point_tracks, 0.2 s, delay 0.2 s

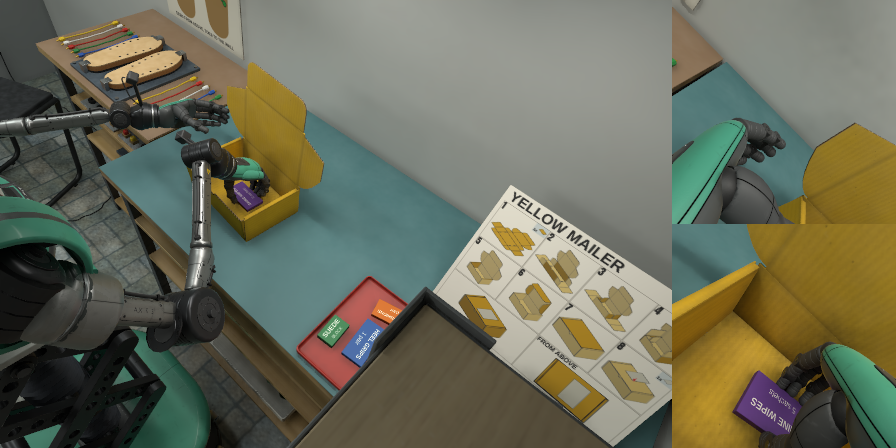R -228 -78 1089, -8 65 75, 67 -52 52, 45, tips 16 14 124, 21 74 126, 4 74 125, -13 70 121, -28 70 109. L -312 -266 1119, 92 38 -7, -31 60 -74, 88, tips 15 5 124, 21 -99 125, 4 -98 126, -13 -99 122, -28 -99 105. Base. Camera 826, 10 -64 -76
0: (239.9, 154.7, 0.999)
1: (233.7, 198.1, 1.072)
2: (254.1, 185.5, 1.106)
3: (0.016, 0.014, 0.124)
4: (0.021, 0.074, 0.126)
5: (0.004, 0.074, 0.125)
6: (-0.013, 0.070, 0.121)
7: (-0.028, 0.070, 0.109)
10: (171.8, 102.6, 1.128)
11: (202.3, 128.8, 1.079)
12: (224.0, 110.9, 1.159)
13: (0.015, 0.005, 0.124)
14: (0.021, -0.099, 0.125)
15: (0.004, -0.098, 0.126)
16: (-0.013, -0.099, 0.122)
17: (-0.028, -0.099, 0.105)
base: (0.000, 0.000, 0.000)

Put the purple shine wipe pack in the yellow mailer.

0: (240.1, 155.0, 0.999)
1: (232.9, 198.8, 1.071)
2: (254.8, 185.3, 1.108)
3: (0.016, 0.011, 0.124)
4: (0.021, 0.077, 0.126)
5: (0.004, 0.077, 0.125)
6: (-0.012, 0.073, 0.121)
7: (-0.028, 0.073, 0.109)
13: (0.015, 0.004, 0.125)
